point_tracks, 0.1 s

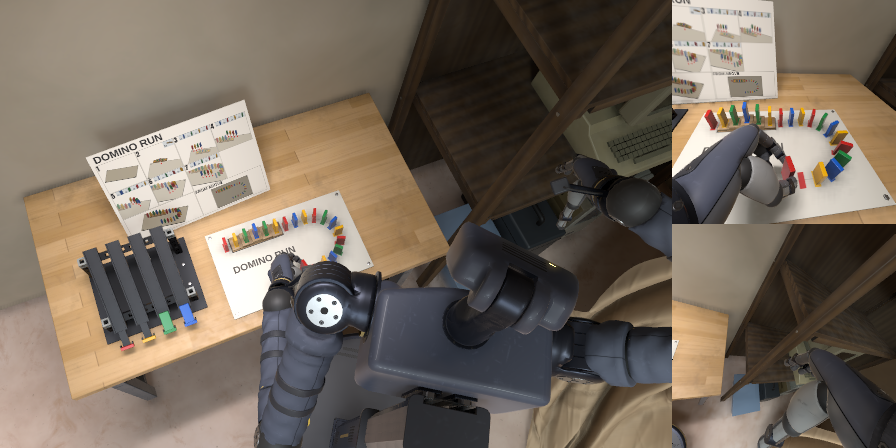R 431 -54 1028, -9 38 92, 19 -90 40, 96, tips 15 -12 123, 21 106 124, 4 106 125, -13 107 122, -28 104 102. L -90 114 1471, 48 7 87, 56 74 -37, 10, tips 15 -28 124, 15 -63 125, 7 -45 63, -11 -43 56, -22 -42 51. Base. Camera 1470, 9 -38 -92
0: (595.6, 164.0, 0.918)
1: (561.2, 222.0, 1.005)
2: (562.5, 168.4, 1.051)
3: (0.015, -0.012, 0.123)
4: (0.021, 0.106, 0.124)
5: (0.004, 0.106, 0.125)
6: (-0.013, 0.107, 0.122)
7: (-0.028, 0.104, 0.102)
10: (276.4, 264.9, 1.366)
11: (304.8, 269.4, 1.465)
12: (298.8, 260.7, 1.476)
13: (0.015, -0.028, 0.124)
14: (0.015, -0.063, 0.125)
15: (0.007, -0.045, 0.063)
16: (-0.011, -0.043, 0.056)
17: (-0.022, -0.042, 0.051)
base: (0.000, 0.000, 0.000)

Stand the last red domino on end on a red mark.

0: (595.2, 163.9, 0.918)
1: (560.8, 222.0, 1.005)
2: (562.1, 168.3, 1.051)
10: (281.5, 264.2, 1.388)
11: (310.6, 266.8, 1.485)
12: (307.5, 260.6, 1.492)
13: (0.016, -0.040, 0.121)
14: (0.017, -0.051, 0.122)
16: (-0.011, -0.043, 0.055)
